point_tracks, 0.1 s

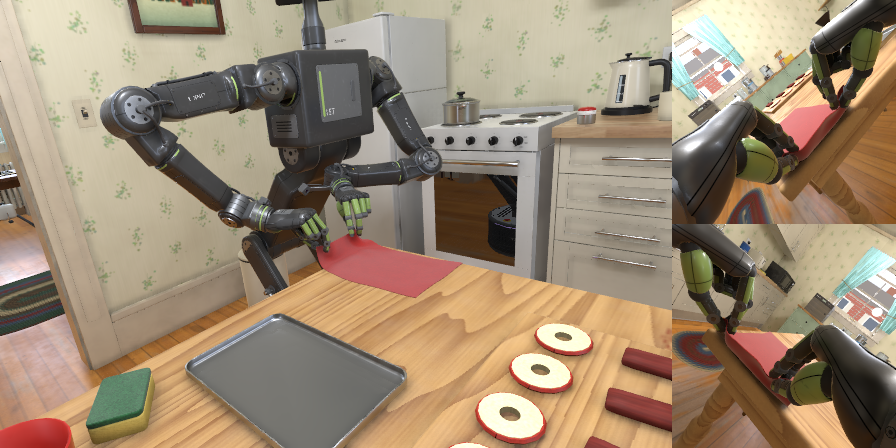R -28 51 953, 65 75 12, 73 -57 -37, 0, tips 15 37 125, 24 48 125, 6 49 127, -10 43 56, -22 42 51. L 47 18 1030, 24 93 -28, -16 32 94, 0, tips 17 -37 125, 25 -49 125, 5 -45 124, -10 -43 56, -22 -42 51. Camera 383, -10 -95 -31
0: (289.0, 206.0, 0.939)
1: (320.0, 247.5, 0.957)
2: (326.2, 242.8, 0.949)
3: (0.015, 0.037, 0.125)
4: (0.024, 0.048, 0.125)
5: (0.006, 0.049, 0.127)
6: (-0.010, 0.043, 0.056)
7: (-0.022, 0.042, 0.051)
10: (342.2, 187.0, 1.063)
11: (353.1, 231.5, 1.040)
12: (354.7, 229.1, 1.021)
13: (0.017, -0.037, 0.125)
14: (0.025, -0.049, 0.125)
15: (0.005, -0.045, 0.124)
16: (-0.010, -0.043, 0.056)
17: (-0.022, -0.042, 0.051)

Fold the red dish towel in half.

0: (291.0, 202.3, 0.935)
1: (320.3, 245.2, 0.953)
2: (326.8, 240.7, 0.946)
3: (0.017, 0.056, 0.119)
4: (0.022, 0.041, 0.123)
5: (0.005, 0.039, 0.122)
7: (-0.021, 0.041, 0.051)
10: (343.5, 184.0, 1.055)
11: (353.9, 229.2, 1.036)
12: (355.6, 227.1, 1.017)
13: (0.016, -0.052, 0.120)
14: (0.022, -0.041, 0.123)
15: (0.005, -0.040, 0.121)
16: (-0.010, -0.044, 0.056)
17: (-0.021, -0.041, 0.051)
